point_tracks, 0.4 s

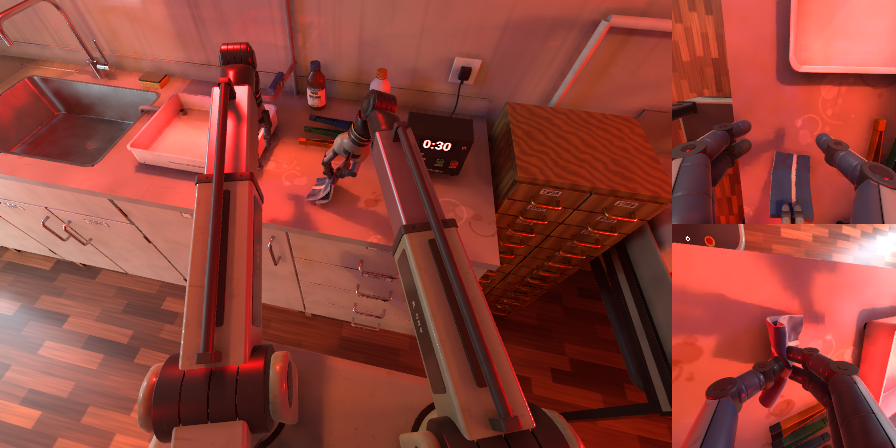R -4 -138 851, -39 45 80, -89 -39 -22, 0, tips 0 -7 143, 12 8 145, -12 8 146. L -196 -189 819, 0 57 82, 25 -80 55, 70, tips 0 44 145, 12 -43 147, -12 -44 146. Camera 1615, 0 -57 -82
0: (352.5, 144.5, 0.755)
1: (336.7, 174.4, 0.853)
2: (330.3, 171.3, 0.849)
3: (0.000, -0.007, 0.143)
4: (0.012, 0.008, 0.145)
5: (-0.012, 0.008, 0.146)
10: (251.1, 112.8, 0.720)
11: (267.4, 140.7, 0.844)
12: (254.6, 163.5, 0.794)
13: (0.000, 0.044, 0.145)
14: (0.012, -0.043, 0.147)
15: (-0.012, -0.044, 0.146)

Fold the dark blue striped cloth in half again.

0: (362.5, 150.9, 0.764)
1: (344.0, 179.0, 0.862)
2: (337.8, 175.8, 0.857)
3: (0.000, -0.004, 0.142)
4: (0.012, 0.004, 0.144)
5: (-0.012, 0.004, 0.144)
10: (251.1, 112.8, 0.720)
11: (267.4, 140.8, 0.843)
12: (254.5, 163.5, 0.794)
13: (0.000, 0.043, 0.145)
15: (-0.012, -0.044, 0.147)
